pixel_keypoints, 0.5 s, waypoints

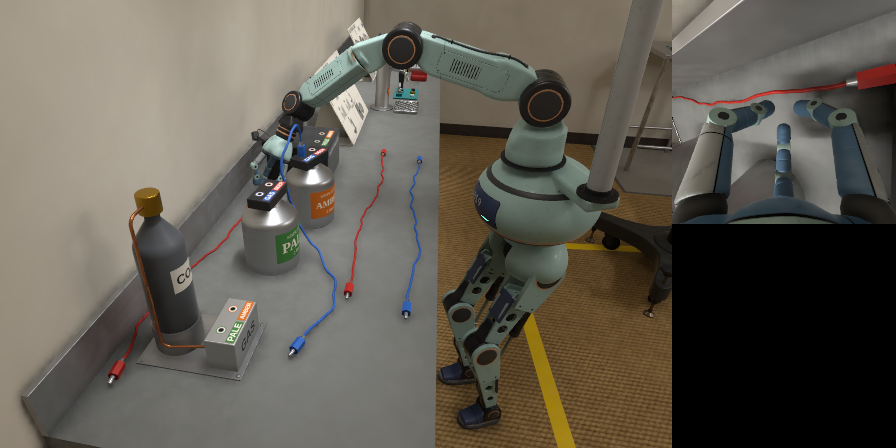R -222 -124 1408, -45 87 19, 69 21 69, 26, tips 0 -21 146, 18 11 147, -18 10 146. Base. Camera 1516, 1 -85 -53

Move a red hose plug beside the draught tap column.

R435393513411442511425450515t500499500i500500500m500500500
